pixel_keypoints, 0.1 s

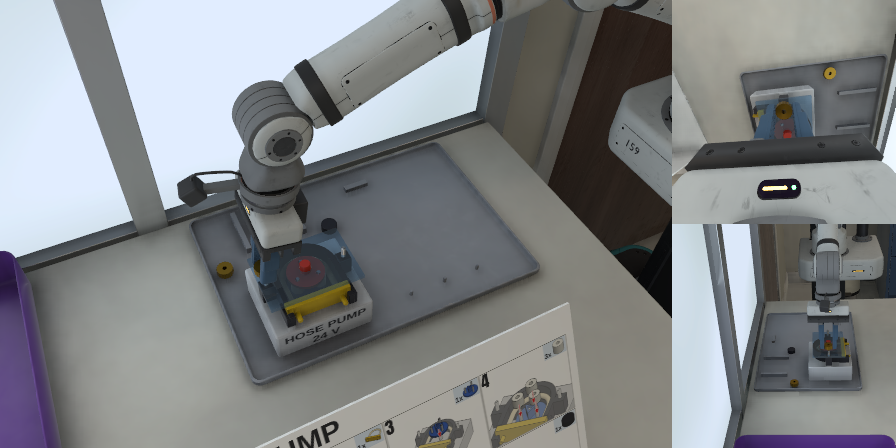R -91 52 850, -11 70 71, -38 -69 61, 24. Camera 794, -1 -66 -75

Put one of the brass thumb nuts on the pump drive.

R433460503432577505423546500
